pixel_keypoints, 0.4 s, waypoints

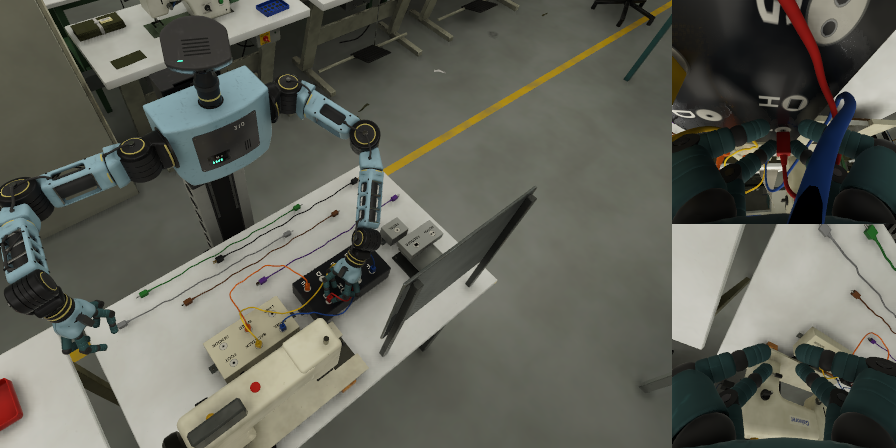R -558 267 999, 19 61 77, 30 -78 54, 20, tips 19 -19 109, 19 18 108, -19 21 131, -19 -21 131. L -6 224 1322, -44 81 39, 73 57 -37, 24, tips 19 20 109, 19 -20 109, -19 -13 129, -19 13 129. Base. Camera 1306, 6 -55 -83

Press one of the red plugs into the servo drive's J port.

R232633499261680498273652502t500500500i500500501m500500500r500500500 L514563505503614504491598506t500500500i500500500m500515494r500485493 B500500500
